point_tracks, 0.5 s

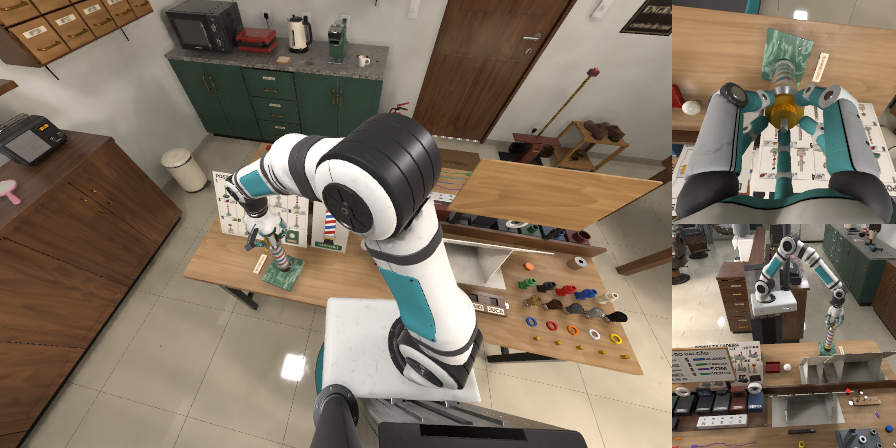R -218 43 749, 0 55 84, -49 -73 48, 43, tips 0 -31 147, 31 -9 147, 17 23 147, -16 22 147, -28 -9 147. Base. Camera 936, 0 -54 -84
0: (259.8, 215.2, 0.649)
1: (273.2, 243.1, 0.734)
2: (266.6, 228.9, 0.764)
3: (0.000, -0.031, 0.147)
4: (0.031, -0.009, 0.147)
5: (0.017, 0.023, 0.147)
6: (-0.016, 0.022, 0.147)
7: (-0.028, -0.009, 0.147)
base: (0.000, 0.000, 0.000)

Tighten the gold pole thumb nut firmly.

0: (259.7, 215.2, 0.647)
1: (271.8, 240.5, 0.738)
2: (267.8, 231.6, 0.757)
3: (0.000, -0.015, 0.140)
4: (0.007, -0.002, 0.136)
5: (0.004, 0.005, 0.135)
6: (-0.004, 0.006, 0.136)
7: (-0.006, -0.002, 0.136)
